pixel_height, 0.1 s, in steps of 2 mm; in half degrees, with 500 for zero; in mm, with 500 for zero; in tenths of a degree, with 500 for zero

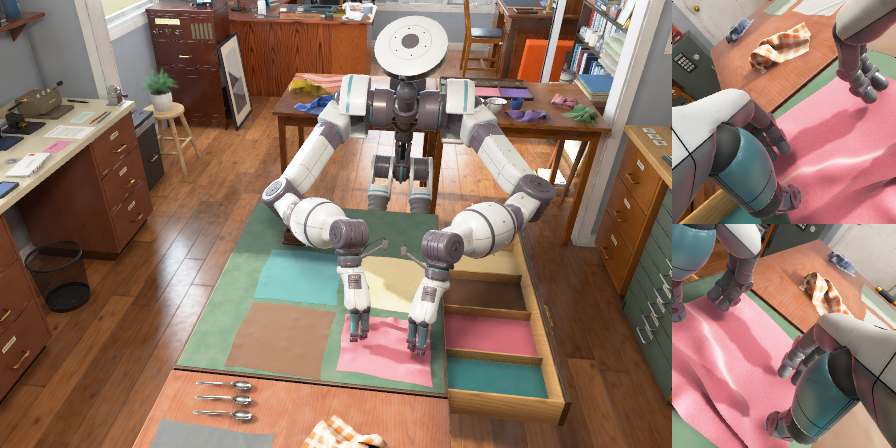R 59 1010 1039, 0 100 2, 4 2 -100, 47, tips 21 23 153, 30 90 155, 6 91 154. L 216 1010 993, 0 100 2, 31 -2 95, 42, tips 22 -27 153, 30 -89 154, 6 -90 155. Base. Camera 1849, 0 55 84, 100 0 0

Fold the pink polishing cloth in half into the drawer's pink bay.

R357325418500500500499t500502500i500501500m500500500 L417338418500500500501t500500500i500499500m500499500 B500500500
